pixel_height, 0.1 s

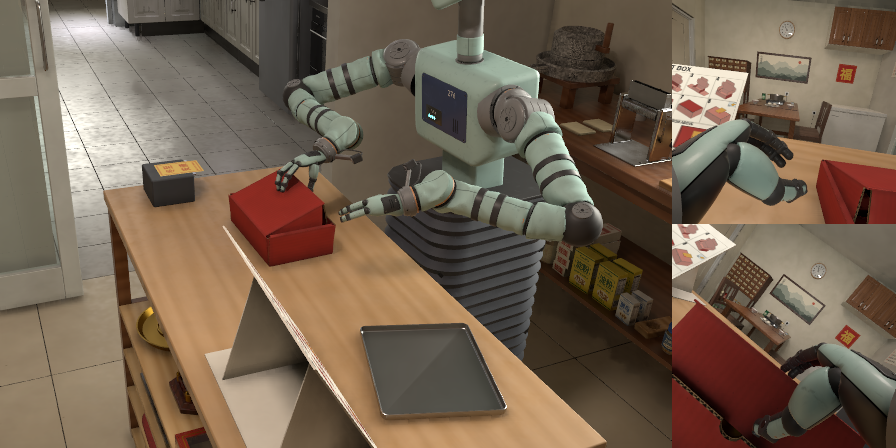R -62 773 1668, -28 88 -39, -77 -45 -45, 62, tips 13 5 105, 18 79 105, 4 80 105. L 63 730 1474, -74 53 41, 59 21 78, 27, tips 13 -19 105, 18 -59 105, 3 -59 105. Base. Camera 877, 2 46 89, 100 -5 0

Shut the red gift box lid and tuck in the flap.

R296191104510501485489t500506500i499494500m500495500 L348213148500500500499t500500500i500501500m500500500 B500500500
